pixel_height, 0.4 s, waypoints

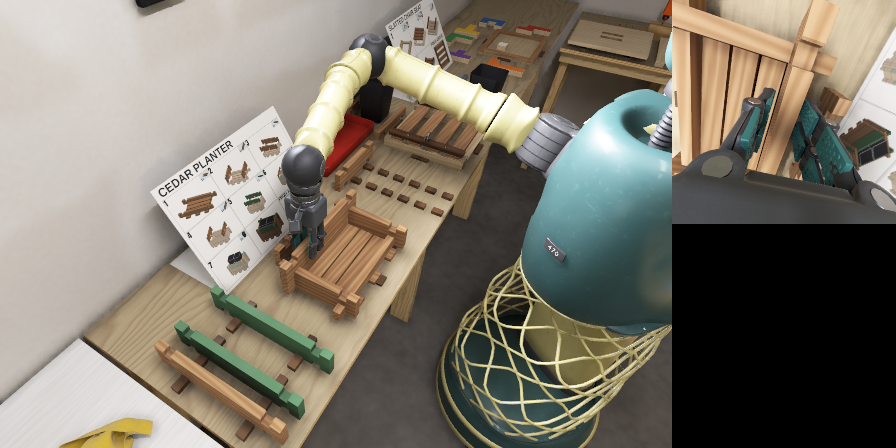R -64 756 691, 0 100 0, -85 0 52, 33. Camera 854, 0 71 71, 100 0 0

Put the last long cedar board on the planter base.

R307241101500500500506
